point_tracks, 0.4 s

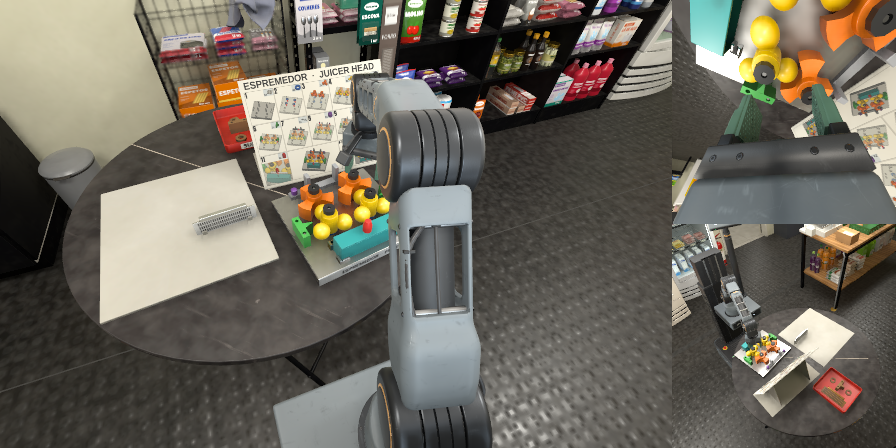R 67 -134 779, 0 66 75, -94 -26 23, 63. Base. Head -20 49. Camera 665, 0 -66 -75
0: (366.7, 122.5, 0.689)
1: (379.7, 171.0, 0.770)
2: (346.6, 163.3, 0.789)
base: (0.000, 0.000, 0.000)
head: (-0.351, 0.849)

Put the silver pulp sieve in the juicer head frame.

0: (346.9, 126.3, 0.680)
1: (362.3, 171.7, 0.768)
2: (329.0, 170.5, 0.771)
head: (-0.353, 0.849)
